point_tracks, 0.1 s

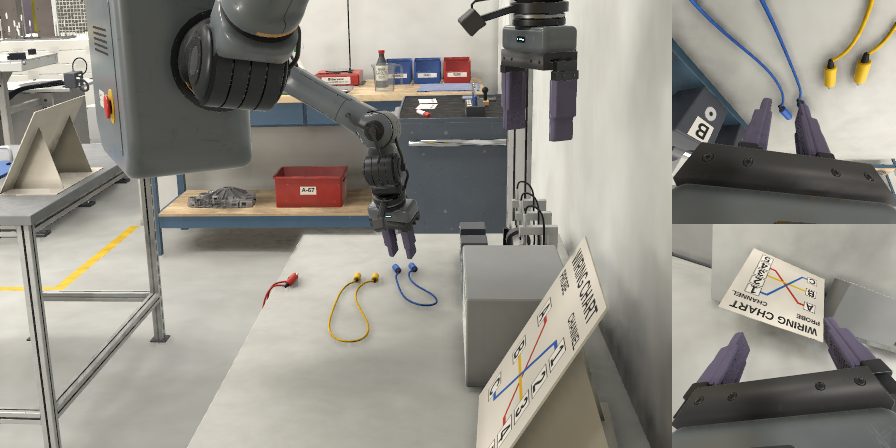R 252 -124 1164, 3 97 26, -37 -23 90, 94. L 141 55 1980, 22 80 55, -86 -10 49, 32. Base. Camera 643, -3 -97 -26
0: (537.8, 26.8, 1.133)
1: (562.3, 130.4, 1.113)
2: (511.2, 118.4, 1.216)
10: (390.3, 203.2, 1.913)
11: (390.2, 247.5, 1.992)
12: (412.0, 250.3, 1.967)
base: (0.000, 0.000, 0.000)

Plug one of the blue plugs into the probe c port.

0: (537.9, 26.5, 1.133)
1: (562.5, 130.1, 1.113)
2: (511.4, 118.1, 1.216)
10: (393.2, 203.9, 1.919)
11: (389.7, 248.2, 1.998)
12: (412.6, 250.0, 1.979)
